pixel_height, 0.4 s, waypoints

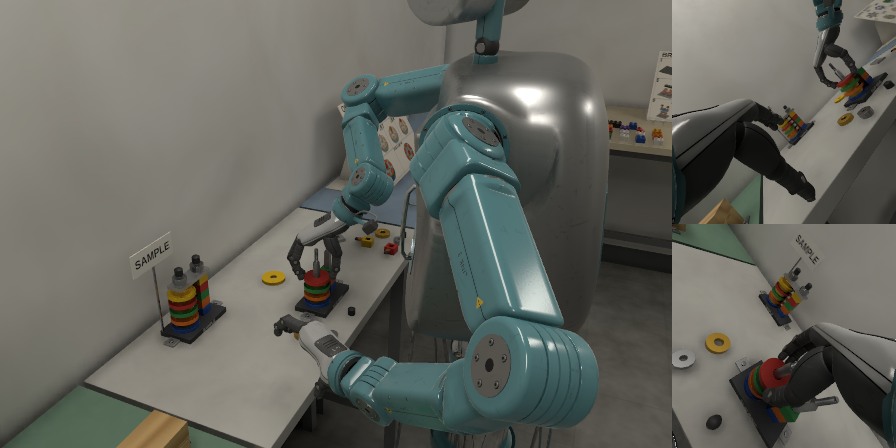R -43 628 1062, -3 100 0, -100 -3 4, 48, tips 15 13 124, 21 76 126, 4 76 126. L -57 628 782, -41 77 49, 49 64 -59, 96, tips 15 12 123, 21 -106 124, 4 -106 125. Base. Camera 710, 0 44 90, 100 0 0

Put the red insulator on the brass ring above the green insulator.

R315272082500500500506t500497500i500504500m500503500 L301359082 B500500500
